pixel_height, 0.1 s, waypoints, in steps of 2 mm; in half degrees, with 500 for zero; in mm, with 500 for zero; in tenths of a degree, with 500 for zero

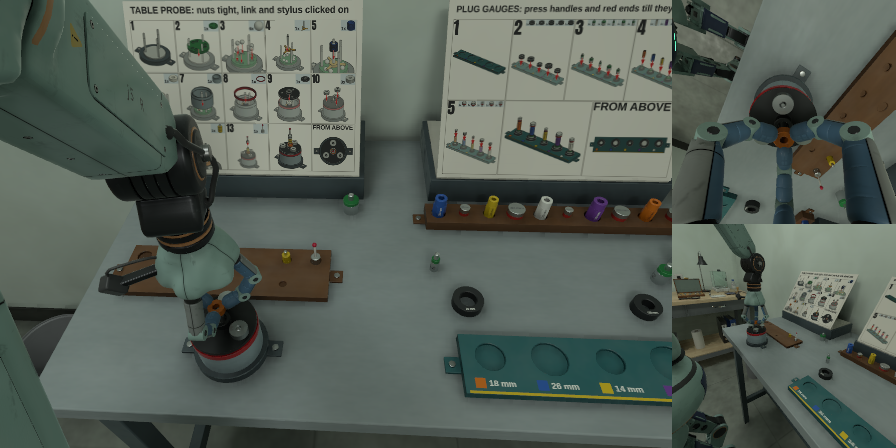R -168 488 314, 0 100 0, 5 0 100, 16, tips 0 -16 131, 15 7 131, -13 8 131. Base. Camera 1467, -2 72 69, 100 2 0

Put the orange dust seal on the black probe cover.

R218312487500500500485t500509493i485494489m513492490 B500500500
